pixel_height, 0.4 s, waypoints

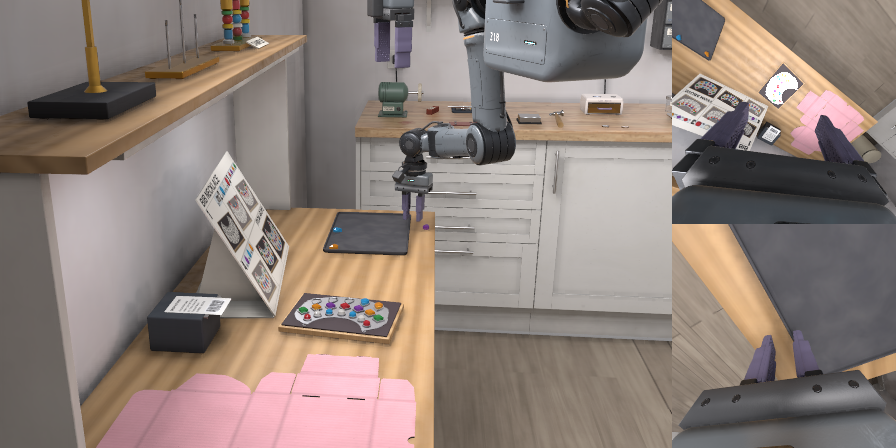R 208 665 2010, -1 100 0, -91 0 41, 28. L 106 170 1472, 0 100 0, 30 0 -95, 94. Base. Camera 709, 0 32 95, 100 1 0

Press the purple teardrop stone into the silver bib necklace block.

R425216034500501500500 L391057539500500500500 B500500500
